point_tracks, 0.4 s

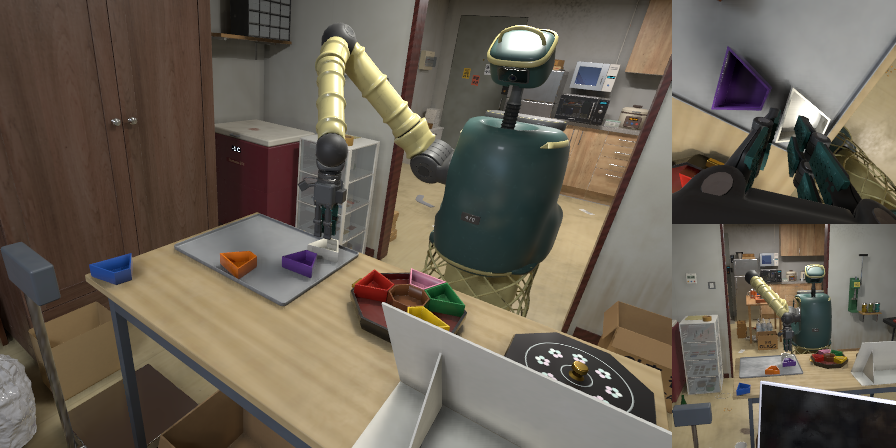R -31 17 1108, -8 92 39, 38 -34 86, 22. Camera 565, 9 -91 -40
0: (327.4, 189.1, 1.061)
1: (321.3, 231.4, 1.090)
2: (327.2, 226.3, 1.126)

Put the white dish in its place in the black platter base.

0: (326.9, 194.8, 1.068)
1: (320.5, 236.6, 1.097)
2: (326.4, 231.4, 1.133)
